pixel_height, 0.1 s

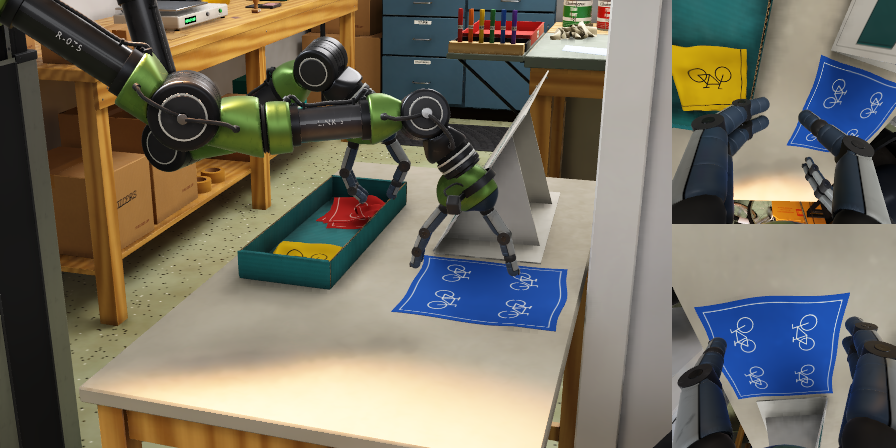R 189 536 1329, -1 100 0, -95 -1 30, 126, tips 0 -75 145, 12 73 147, -12 74 147. L 63 483 1522, 10 99 -4, 99 -10 -12, 32, tips 0 25 145, 12 -24 146, -12 -24 147. Base. Camera 621, 0 34 94, 100 1 0

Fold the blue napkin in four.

R463275061t500500500i500500500m500500500 L376203114500500500501t500500500i500500500m500500500 B500500500
